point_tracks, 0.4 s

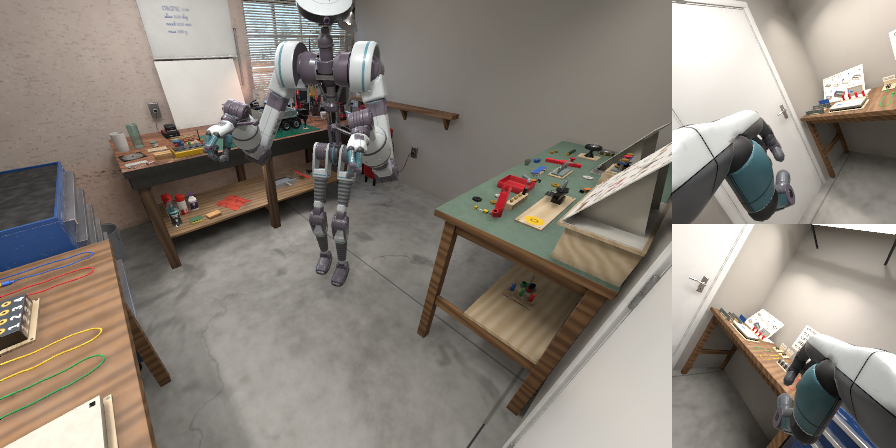R -463 -244 1089, -16 98 12, -27 8 -96, 6, tips 24 40 133, 26 77 135, 8 54 93. L 48 -152 952, -15 98 12, -7 -13 99, 6, tips 24 -39 133, 27 -77 135, 9 -54 93. Base. Camera 1474, 0 -84 -55
0: (219.3, 128.7, 1.074)
1: (218.2, 160.7, 1.101)
2: (213.8, 159.7, 1.077)
3: (0.024, 0.040, 0.133)
4: (0.026, 0.077, 0.135)
5: (0.008, 0.054, 0.093)
10: (354.5, 142.7, 0.939)
11: (348.5, 178.6, 0.966)
12: (349.5, 178.3, 0.939)
13: (0.024, -0.039, 0.133)
14: (0.027, -0.077, 0.135)
15: (0.009, -0.054, 0.093)
base: (0.000, 0.000, 0.000)

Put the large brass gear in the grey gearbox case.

0: (218.8, 128.7, 1.075)
1: (217.8, 160.6, 1.102)
2: (213.3, 159.7, 1.077)
10: (353.8, 142.5, 0.939)
11: (348.0, 178.4, 0.966)
12: (349.0, 178.1, 0.939)
base: (-0.065, 0.027, 0.178)
